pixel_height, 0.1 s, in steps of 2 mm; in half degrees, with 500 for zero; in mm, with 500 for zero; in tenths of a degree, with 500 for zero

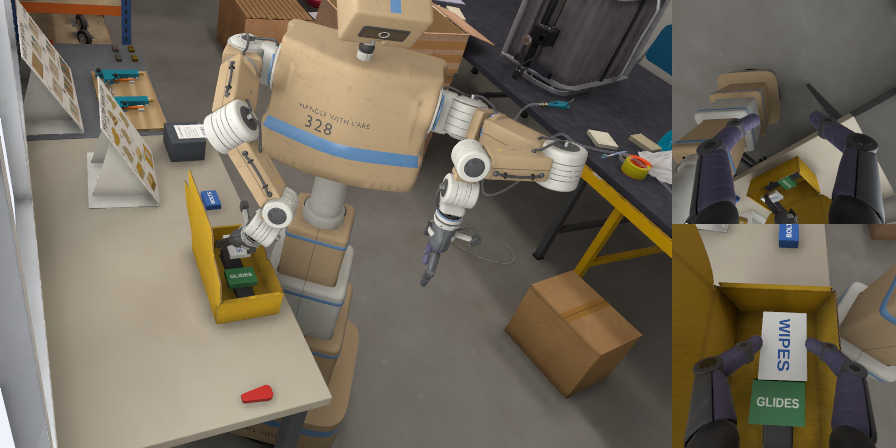R -36 1055 1151, -24 78 57, 92 0 39, 47, tips 0 -32 145, 0 32 146. L 409 904 1000, 0 100 0, -18 0 -98, 59, tips 0 38 146, 0 -37 146. Base. Camera 1942, 13 62 77, 98 -21 0

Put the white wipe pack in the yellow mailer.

R234251429500500500486t500531489i500456480 L424269519500500500501t500500500i500500500 B500500500
